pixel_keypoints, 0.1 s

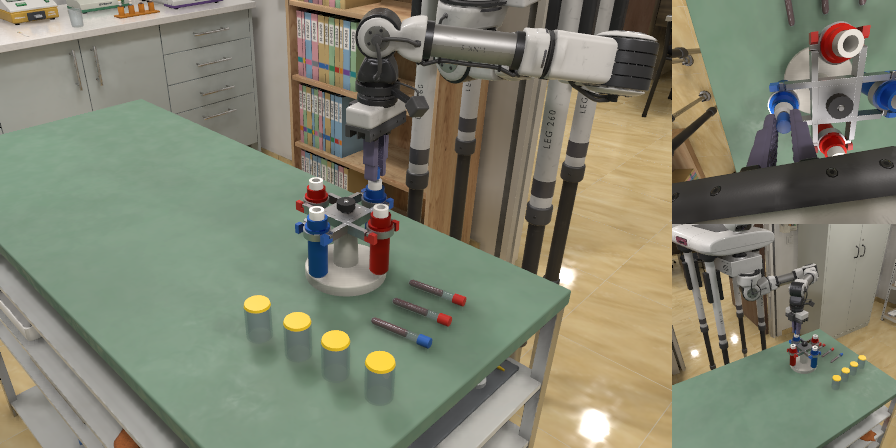R 65 -89 1033, 0 87 49, -58 40 -71, 15. Base. Camera 608, 0 -87 -50

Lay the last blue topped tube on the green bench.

R541299491544400490534409493 B500500500
